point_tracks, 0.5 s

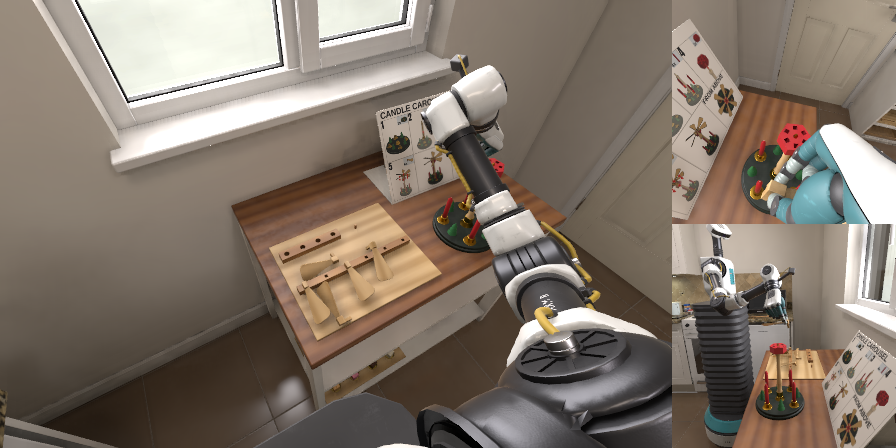R 295 -174 763, -23 38 90, 95 -13 30, 1, tips 15 35 124, 16 57 125, 7 45 63, -10 42 56, -22 42 51. Base. Head -28 49. Camera 1560, 0 -66 -75
0: (494.9, 114.3, 0.655)
1: (456.8, 149.2, 0.760)
2: (464.4, 148.7, 0.766)
3: (0.015, 0.035, 0.124)
4: (0.016, 0.057, 0.125)
5: (0.007, 0.045, 0.063)
6: (-0.010, 0.042, 0.056)
7: (-0.022, 0.042, 0.051)
base: (0.000, 0.000, 0.000)
head: (-0.486, 0.850)

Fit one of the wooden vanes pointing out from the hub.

0: (521.1, 130.8, 0.671)
1: (496.5, 158.0, 0.787)
2: (505.1, 156.6, 0.785)
3: (0.016, 0.045, 0.121)
4: (0.018, 0.047, 0.122)
